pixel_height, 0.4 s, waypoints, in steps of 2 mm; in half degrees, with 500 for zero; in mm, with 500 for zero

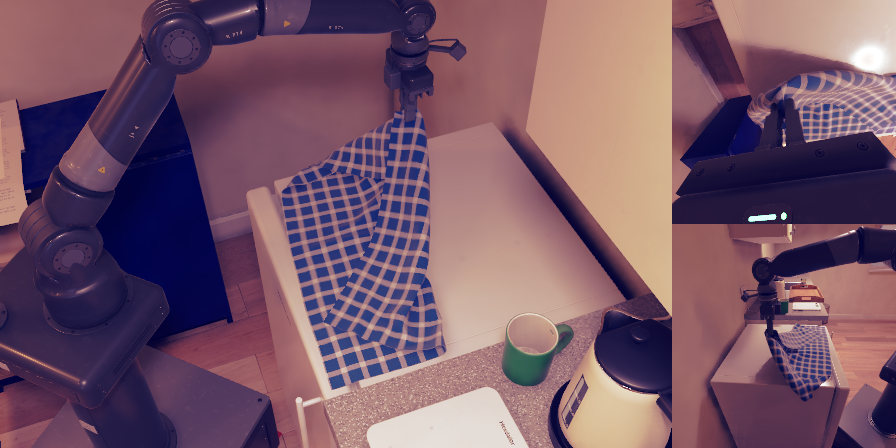R 92 1000 1203, 0 100 -1, 38 0 -93, 7. Camera 2038, -3 74 68, 100 5 0

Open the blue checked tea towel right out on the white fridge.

R436137468499506500498
